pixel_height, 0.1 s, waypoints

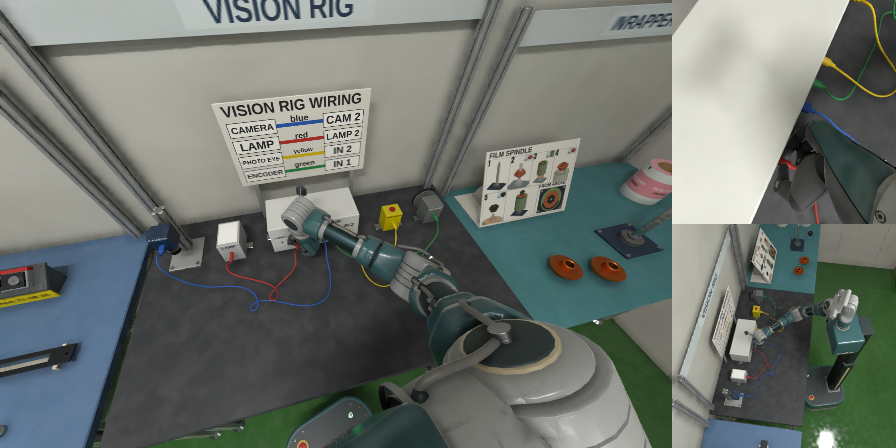R -135 671 463, -63 77 10, 78 61 14, 0, tips 17 36 106, 19 56 108, 6 45 63, -10 43 56, -22 42 51. Base. Camera 713, 0 77 64, 100 0 0

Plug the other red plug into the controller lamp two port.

R295245043502500500501t504515491i503485490m500500500r500500500l500500500 B500500500
